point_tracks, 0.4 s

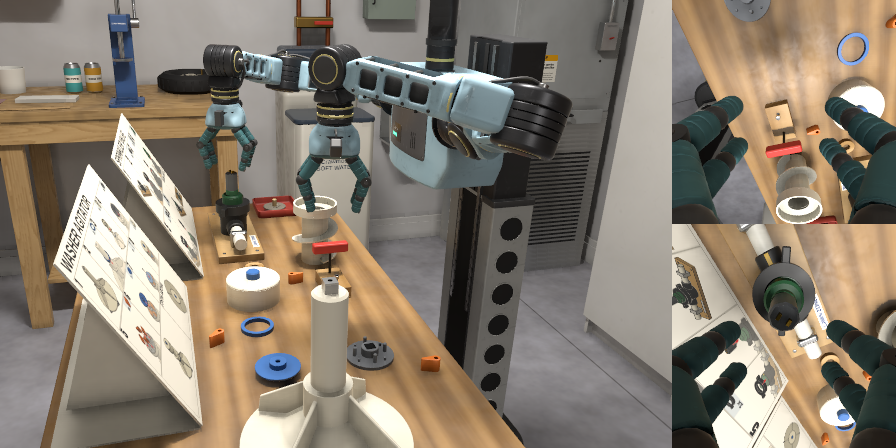R -242 -139 1361, -2 93 36, 99 8 -15, 62, tips 19 -39 131, 19 39 131, -19 39 131, -19 -39 131. L -5 -39 1024, -2 93 37, -100 -1 -3, 59, tips 19 38 131, 19 -38 131, -19 -38 131, -19 38 131. Base. Camera 568, 2 -93 -37
0: (224.7, 107.5, 1.317)
1: (209.6, 159.9, 1.367)
2: (244.7, 162.2, 1.355)
3: (0.019, -0.039, 0.131)
4: (0.019, 0.039, 0.131)
5: (-0.019, 0.039, 0.131)
6: (-0.019, -0.039, 0.131)
10: (333.7, 129.8, 0.979)
11: (308.8, 199.5, 1.023)
12: (355.7, 200.1, 1.025)
13: (0.019, 0.038, 0.131)
14: (0.019, -0.038, 0.131)
15: (-0.019, -0.038, 0.131)
16: (-0.019, 0.038, 0.131)
base: (0.000, 0.000, 0.000)

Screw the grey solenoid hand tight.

0: (223.8, 95.0, 1.307)
1: (205.7, 148.0, 1.358)
2: (247.1, 150.6, 1.344)
3: (0.019, -0.047, 0.131)
4: (0.019, 0.046, 0.131)
5: (-0.019, 0.046, 0.131)
6: (-0.019, -0.046, 0.131)
10: (333.6, 129.8, 0.979)
11: (308.7, 199.5, 1.023)
12: (355.8, 200.1, 1.025)
13: (0.019, 0.037, 0.131)
14: (0.019, -0.037, 0.131)
15: (-0.019, -0.037, 0.131)
16: (-0.019, 0.037, 0.131)
